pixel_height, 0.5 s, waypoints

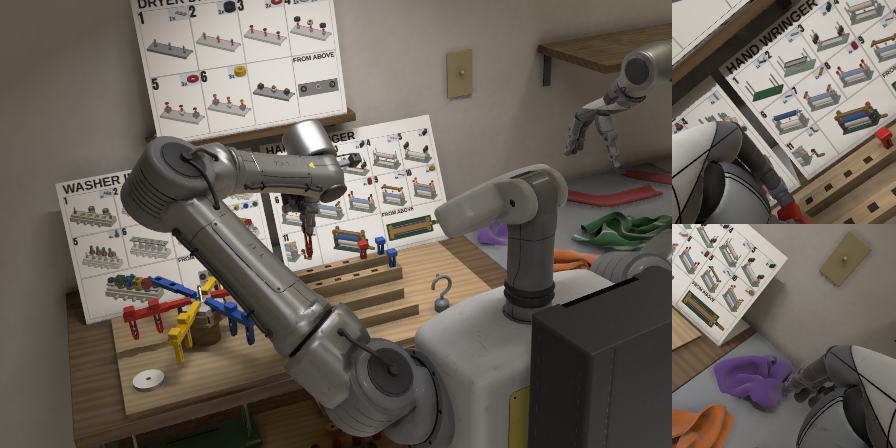R 485 576 1475, 0 100 0, -46 0 89, 104, tips 9 -10 133, 25 112 135, 7 113 135, -11 113 131. L -107 630 1353, -2 100 2, 34 2 -94, 4, tips 16 -37 134, 18 -64 135, 7 -49 67, -11 -46 60. Base. Camera 826, -3 42 91, 100 8 0

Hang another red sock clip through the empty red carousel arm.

R591156250500500500500t500500500 L239250185501501502496t504471488i504529486m500500500r500500500 B500500500
